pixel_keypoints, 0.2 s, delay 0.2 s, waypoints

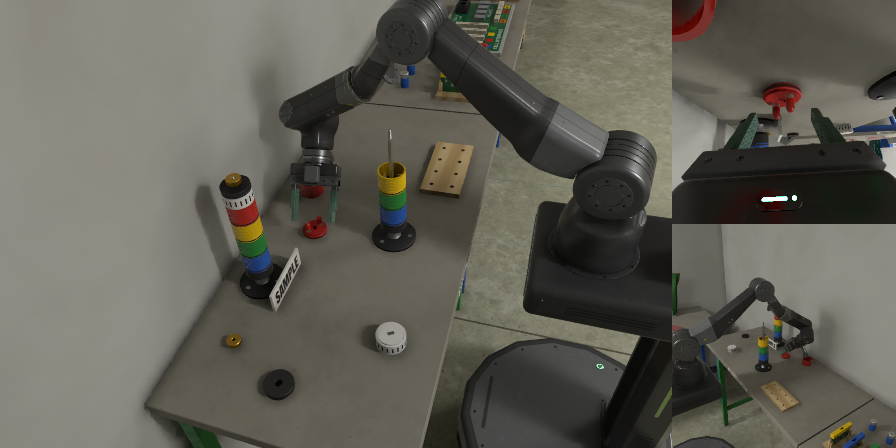R -52 -16 1287, -6 100 1, 98 6 -20, 76. Base. Camera 911, -10 -72 -69

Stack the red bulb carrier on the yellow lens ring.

R479411501455487501498491500 B500500500
